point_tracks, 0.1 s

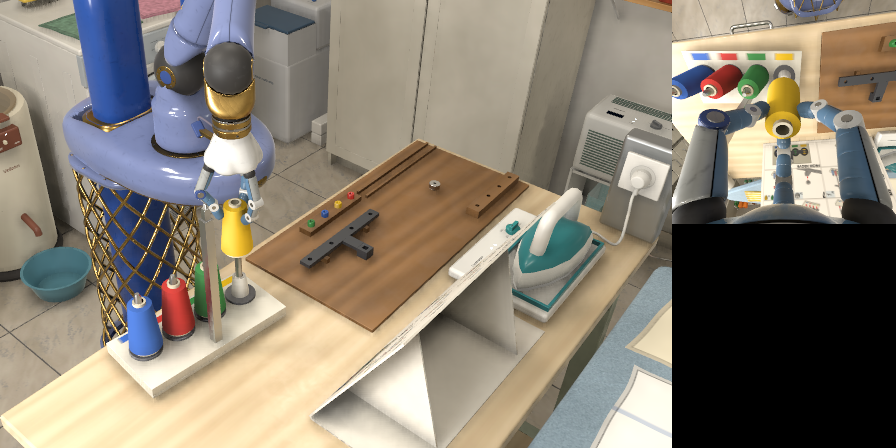R -165 -24 1205, -4 80 59, 97 -12 23, 35, tips 0 -27 146, 22 13 146, -21 12 147. Base. Camera 916, 4 -80 -59
0: (232.0, 145.9, 1.134)
1: (218.7, 210.7, 1.198)
2: (251.8, 206.8, 1.211)
3: (0.000, -0.027, 0.146)
4: (0.022, 0.013, 0.146)
5: (-0.021, 0.012, 0.147)
base: (0.000, 0.000, 0.000)

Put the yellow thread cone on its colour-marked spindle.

0: (233.3, 166.0, 1.157)
1: (224.6, 228.0, 1.224)
2: (248.4, 225.1, 1.233)
3: (0.000, -0.017, 0.143)
4: (0.009, 0.007, 0.141)
5: (-0.008, 0.004, 0.141)
